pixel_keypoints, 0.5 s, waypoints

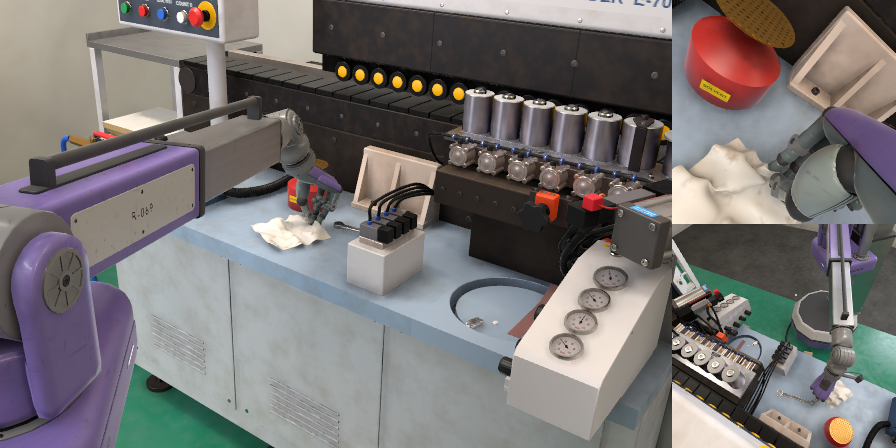R -47 -9 1495, -10 93 34, 76 -15 63, 0, tips 16 45 119, 24 57 122, 6 54 122, -8 28 64, -17 31 57. Camera 669, 2 -91 -41

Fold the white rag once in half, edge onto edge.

R455396472458480484466475482t501510496i498491497m500494497r500500499l501499501
